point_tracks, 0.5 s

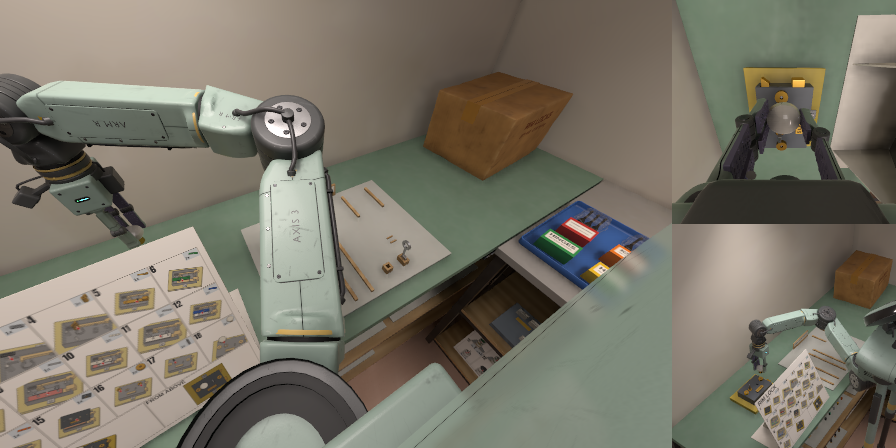R -424 16 498, 0 68 74, 51 63 -58, 39. Base. Head -30 48. Camera 534, 0 -67 -74
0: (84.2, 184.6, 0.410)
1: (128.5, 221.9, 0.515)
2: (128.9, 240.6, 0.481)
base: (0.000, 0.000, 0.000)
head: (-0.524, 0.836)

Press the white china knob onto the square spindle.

0: (35.0, 204.8, 0.397)
1: (90.3, 239.9, 0.501)
2: (88.6, 257.2, 0.472)
